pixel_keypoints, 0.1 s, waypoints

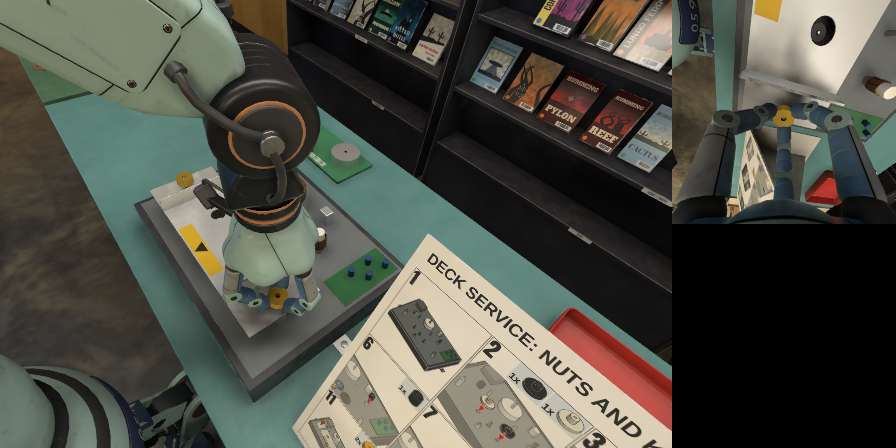R -70 86 433, -6 66 75, 90 -29 33, 19, tips 0 -18 146, 15 9 147, -15 9 146. Base. Camera 1295, 6 -66 -75

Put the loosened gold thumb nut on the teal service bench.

R435505498432608501451594495t500512494i483490490m518491490 B500500500
